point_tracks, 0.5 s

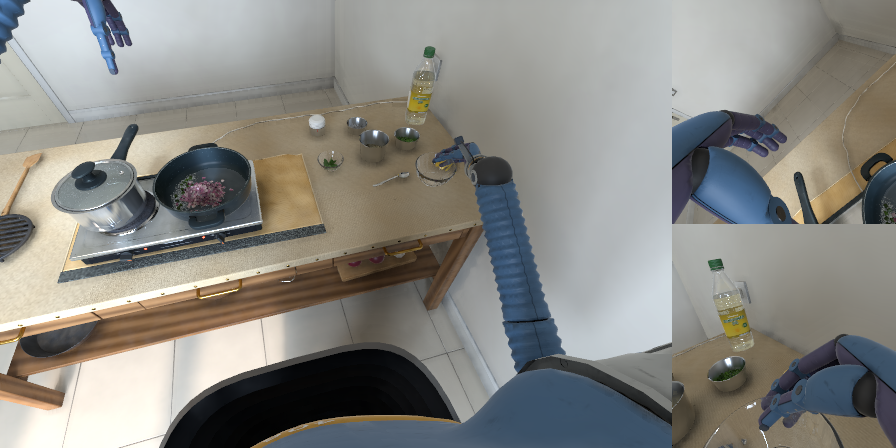R 310 -198 954, -55 -7 83, 71 -57 42, 0, tips 13 31 144, 21 44 142, 6 46 142, -11 44 139. L -453 -355 662, 0 62 78, 25 76 -60, 116, tips 15 27 139, 23 -111 142, 6 -111 142, -11 -111 137. Camera 1509, 0 -62 -78
0: (474.7, 152.4, 0.854)
1: (436.3, 158.5, 0.950)
2: (440.1, 155.3, 0.959)
3: (0.013, 0.031, 0.144)
4: (0.021, 0.044, 0.142)
5: (0.006, 0.046, 0.142)
6: (-0.011, 0.044, 0.139)
10: (81.5, -17.5, 0.569)
11: (111.7, 67.6, 0.621)
12: (122.2, 39.2, 0.703)
13: (0.015, 0.027, 0.139)
14: (0.023, -0.111, 0.142)
15: (0.006, -0.111, 0.142)
16: (-0.011, -0.111, 0.137)

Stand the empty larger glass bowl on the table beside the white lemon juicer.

0: (486.3, 175.3, 0.913)
1: (449.9, 176.1, 1.011)
2: (453.9, 173.4, 1.018)
3: (0.016, 0.063, 0.139)
4: (0.018, 0.026, 0.131)
5: (0.005, 0.036, 0.136)
6: (-0.010, 0.039, 0.136)
10: (81.5, -17.4, 0.569)
11: (111.8, 67.7, 0.621)
12: (122.2, 39.2, 0.704)
